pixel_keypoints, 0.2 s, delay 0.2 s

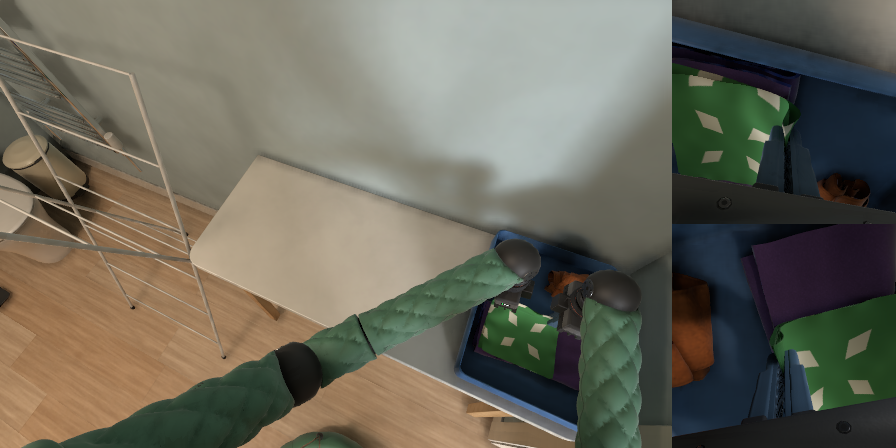R 524 231 843, 3 49 87, -43 80 -43, 4. L 425 192 873, 29 57 77, 43 -80 43, 3. Base. Camera 953, -8 -48 -87

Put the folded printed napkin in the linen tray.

R745614507717626508715647502 L674575508671599510668619503
